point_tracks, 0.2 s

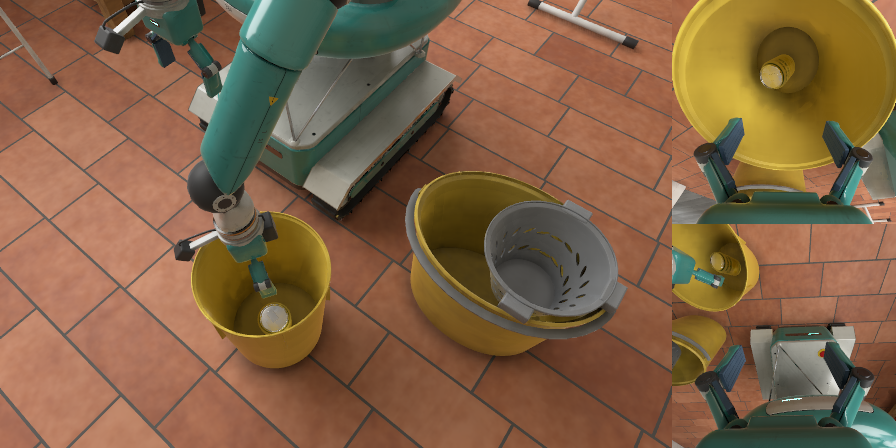R -224 -226 719, 0 53 85, -78 -53 33, 96. L -124 72 799, 13 53 84, -27 -79 54, 96. Camera 993, 0 -53 -85
0: (166.6, 5.3, 0.617)
1: (216.5, 93.6, 0.700)
2: (165.5, 61.3, 0.738)
10: (241.5, 229.1, 0.698)
11: (256.5, 237.8, 0.830)
12: (269.1, 294.9, 0.767)

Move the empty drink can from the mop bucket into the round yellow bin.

0: (166.8, 5.0, 0.617)
1: (216.6, 93.3, 0.700)
2: (165.5, 61.0, 0.738)
10: (238.0, 218.8, 0.673)
11: (254.1, 229.5, 0.805)
12: (266.9, 287.8, 0.742)
